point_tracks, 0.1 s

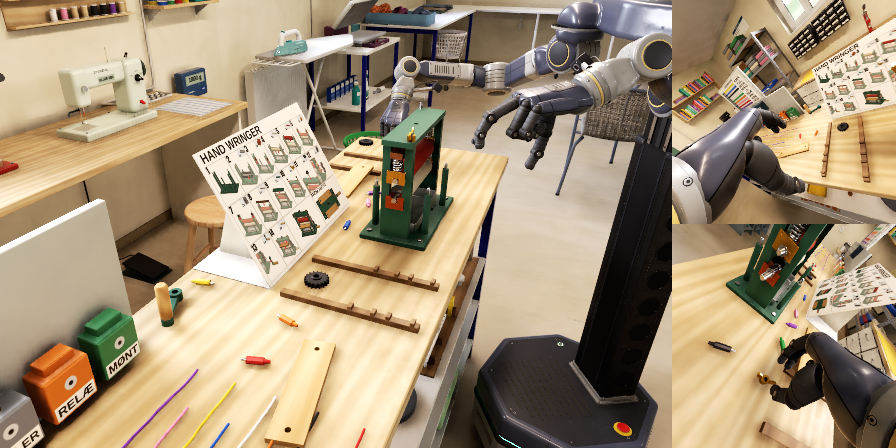R 189 -231 1562, 0 88 47, -35 44 -83, 34, tips 15 22 124, 23 72 125, 6 71 125, -10 40 66, -21 39 59. L 275 -119 833, -41 83 39, 90 32 28, 86, tips 15 4 124, 24 -97 125, 6 -98 126, -10 -40 66, -21 -39 59. Base. Camera 600, 0 -88 -47
0: (399.7, 107.6, 1.505)
1: (399.5, 143.9, 1.584)
2: (395.0, 149.5, 1.539)
3: (0.015, 0.022, 0.124)
4: (0.023, 0.072, 0.125)
5: (0.006, 0.071, 0.125)
6: (-0.010, 0.040, 0.066)
7: (-0.021, 0.039, 0.059)
10: (547.6, 80.4, 0.786)
11: (531.4, 161.2, 0.848)
12: (478.0, 137.6, 0.818)
13: (0.015, 0.004, 0.124)
14: (0.024, -0.097, 0.125)
15: (0.006, -0.098, 0.126)
16: (-0.010, -0.040, 0.066)
17: (-0.021, -0.039, 0.059)
base: (0.000, 0.000, 0.000)

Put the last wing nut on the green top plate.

0: (399.6, 108.0, 1.506)
1: (399.3, 144.6, 1.582)
2: (395.2, 149.7, 1.542)
3: (0.015, 0.024, 0.124)
4: (0.023, 0.070, 0.125)
5: (0.006, 0.070, 0.125)
7: (-0.021, 0.038, 0.060)
10: (547.6, 80.4, 0.786)
11: (531.4, 161.2, 0.848)
12: (478.1, 137.5, 0.818)
